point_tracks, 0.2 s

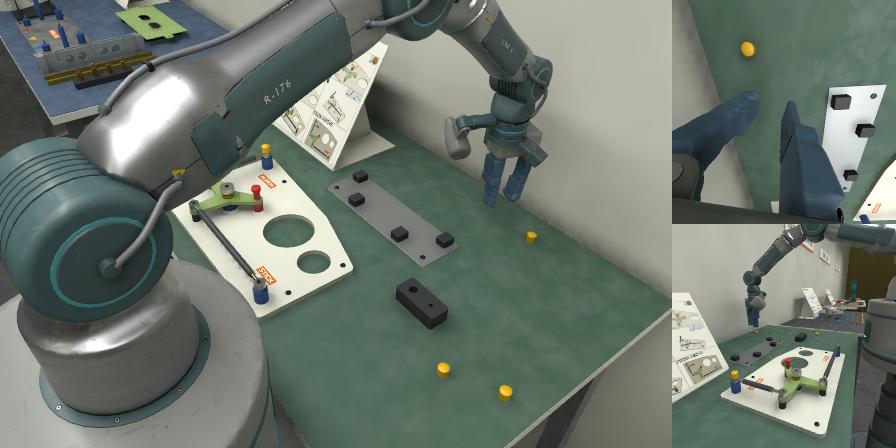R 302 -51 1019, 0 77 64, -96 17 -21, 31. Base. Camera 684, -1 -77 -64
0: (503.6, 142.9, 0.942)
1: (502.8, 194.7, 1.024)
2: (479.2, 199.0, 1.014)
base: (0.000, 0.000, 0.000)

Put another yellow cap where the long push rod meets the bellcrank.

0: (531.5, 153.0, 0.930)
1: (528.3, 203.9, 1.013)
2: (505.8, 209.7, 1.000)
